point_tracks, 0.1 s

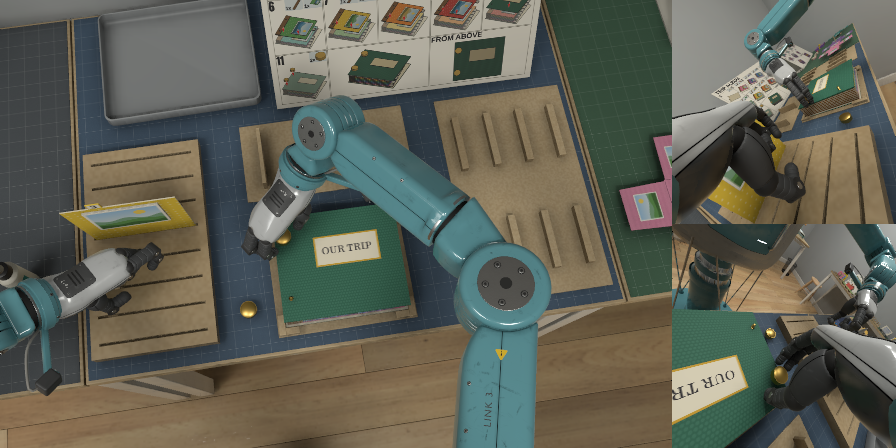R -76 16 961, 1 29 96, -76 62 -18, 38, tips 16 20 124, 24 73 125, 7 74 125. L -266 79 915, 30 12 95, -67 73 12, 27, tips 16 -18 107, 16 -77 107, 6 -43 74. Base. Camera 979, 0 -30 -95
0: (274.1, 208.3, 0.846)
1: (297.7, 221.9, 0.966)
2: (266.7, 246.7, 0.956)
3: (0.016, 0.020, 0.124)
4: (0.024, 0.073, 0.125)
5: (0.007, 0.074, 0.125)
10: (84.5, 276.0, 0.801)
11: (131.0, 292.5, 0.918)
12: (152.9, 267.5, 0.912)
13: (0.016, -0.018, 0.107)
14: (0.016, -0.077, 0.107)
15: (0.006, -0.043, 0.074)
base: (0.000, 0.000, 0.000)

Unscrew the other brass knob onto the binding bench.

0: (274.5, 208.6, 0.846)
1: (301.2, 229.4, 0.963)
2: (262.4, 240.2, 0.959)
10: (84.4, 276.0, 0.801)
11: (130.9, 292.4, 0.918)
12: (152.7, 267.6, 0.912)
13: (0.016, -0.017, 0.107)
14: (0.016, -0.077, 0.108)
